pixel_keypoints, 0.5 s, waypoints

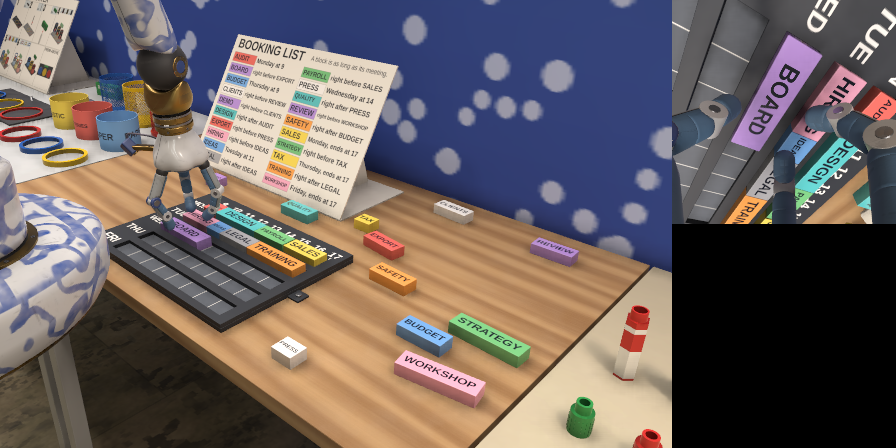R -245 -21 1072, 6 86 50, 68 -40 61, 48, tips 0 -44 147, 23 14 146, -23 13 147. Base. Camera 514, 1 -90 -44

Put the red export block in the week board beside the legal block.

R465372483458483487487461481t500500500i499500500m500500500
